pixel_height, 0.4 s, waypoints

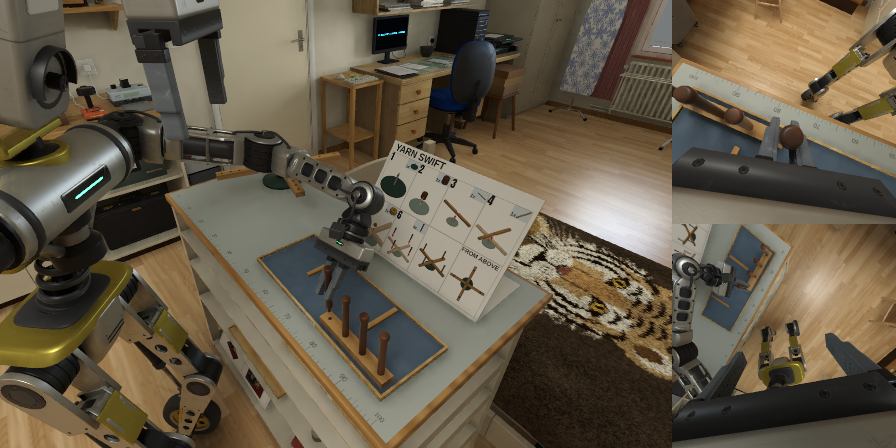R -154 131 419, 0 100 0, -8 0 -100, 110. L -23 551 554, -40 80 -45, -75 0 66, 14. Base. Camera 661, 0 57 82, 100 0 0

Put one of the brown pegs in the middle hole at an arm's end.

R197107530 L311255149500523500486 B500500500
